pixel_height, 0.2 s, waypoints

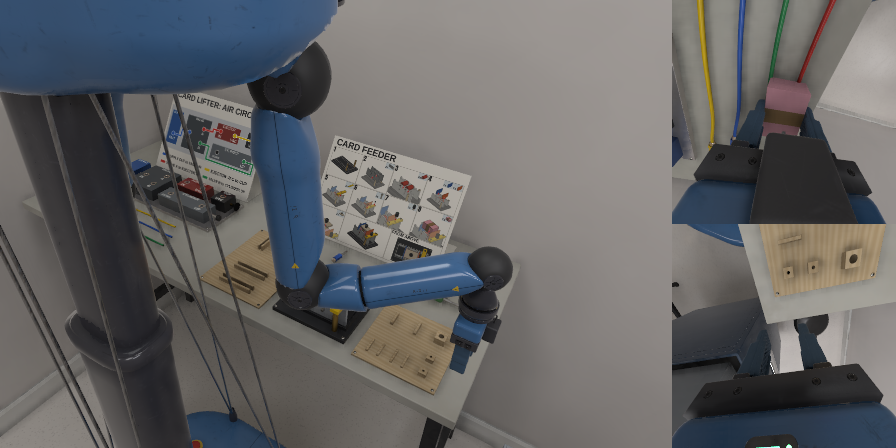R 285 725 614, 0 100 0, 51 0 86, 40. L -651 816 1168, 0 100 0, -41 0 -91, 50. Base. Camera 855, 3 57 82, 100 -5 0

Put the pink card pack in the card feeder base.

R461356130500500500500 L099210057500500500490 B500500500
